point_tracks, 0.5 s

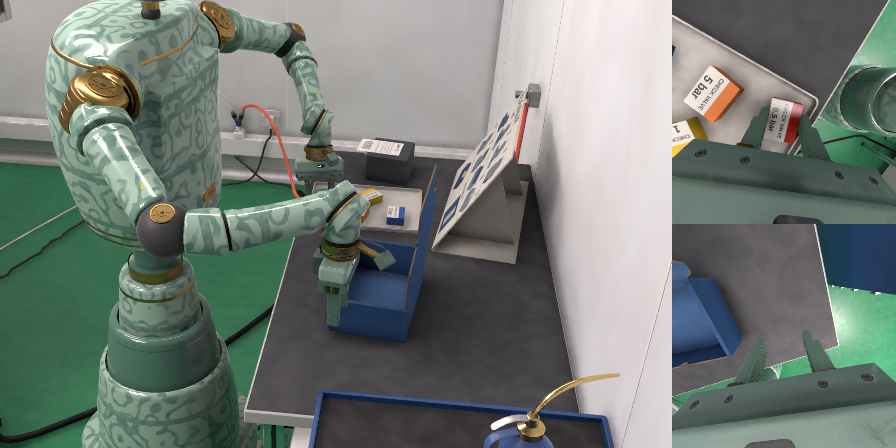R 3 152 1529, -4 86 51, -25 49 -84, 50. L -38 -41 2096, 3 96 26, -98 7 -16, 41. Base. Camera 1912, 3 -86 -51
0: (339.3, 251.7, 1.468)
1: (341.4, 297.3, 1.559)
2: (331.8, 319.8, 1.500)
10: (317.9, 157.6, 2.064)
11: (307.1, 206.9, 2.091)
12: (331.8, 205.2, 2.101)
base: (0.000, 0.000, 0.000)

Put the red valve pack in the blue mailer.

0: (339.3, 251.8, 1.468)
1: (341.4, 297.3, 1.559)
2: (331.8, 319.8, 1.500)
10: (317.8, 131.0, 2.019)
11: (311.6, 182.2, 2.044)
12: (331.8, 179.0, 2.060)
